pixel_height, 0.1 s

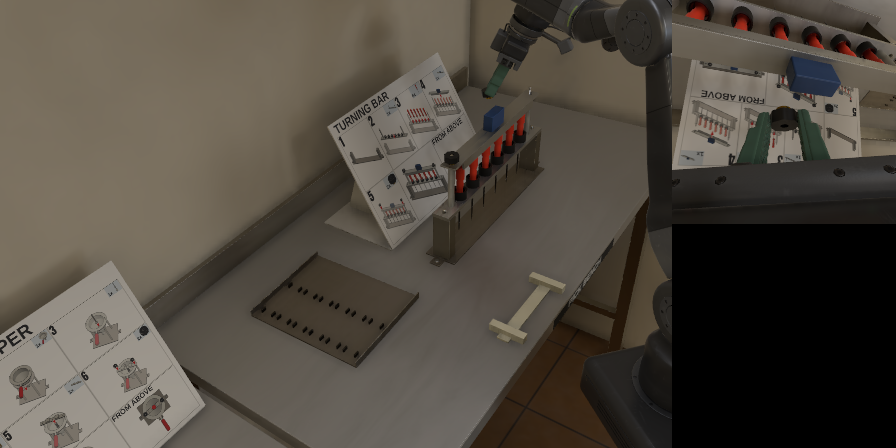R 271 675 1353, -41 91 6, -30 -7 -95, 27. Base. Camera 962, -5 59 80, 100 9 0

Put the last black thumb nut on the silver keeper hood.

R506080281503485507490 B500500500
